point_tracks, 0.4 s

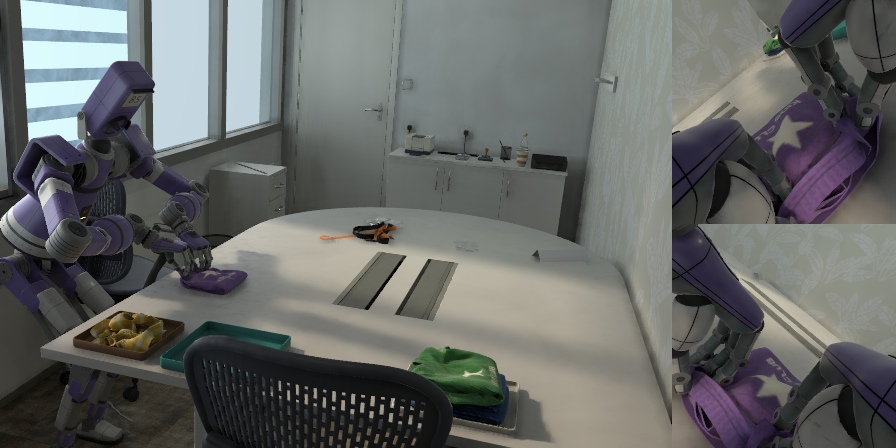R -489 153 2187, 29 92 28, 95 -31 2, 2, tips 16 36 125, 22 52 126, 2 54 126, -13 48 122. L -461 156 2284, 14 98 12, -81 4 59, 8, tips 16 -34 125, 21 -61 126, 4 -54 126, -13 -48 122. Base. Camera 782, 6 -96 -26
0: (170.8, 236.4, 2.154)
1: (180.8, 271.2, 2.187)
2: (187.3, 269.1, 2.187)
3: (0.016, 0.036, 0.125)
4: (0.022, 0.052, 0.126)
5: (0.002, 0.054, 0.126)
6: (-0.013, 0.048, 0.122)
10: (192.7, 234.4, 2.269)
11: (195.6, 269.3, 2.292)
12: (201.4, 269.3, 2.275)
13: (0.016, -0.034, 0.125)
14: (0.021, -0.061, 0.126)
15: (0.004, -0.054, 0.126)
16: (-0.013, -0.048, 0.122)
base: (0.000, 0.000, 0.000)

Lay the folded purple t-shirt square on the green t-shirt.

0: (171.2, 236.2, 2.153)
1: (181.5, 270.9, 2.186)
2: (187.4, 269.0, 2.187)
3: (0.019, 0.069, 0.110)
4: (0.018, 0.029, 0.115)
5: (0.004, 0.042, 0.120)
6: (-0.013, 0.047, 0.122)
10: (193.0, 231.8, 2.268)
11: (197.3, 266.7, 2.288)
12: (201.3, 266.6, 2.276)
13: (0.019, -0.066, 0.110)
14: (0.020, -0.040, 0.118)
15: (0.005, -0.041, 0.120)
16: (-0.013, -0.050, 0.121)
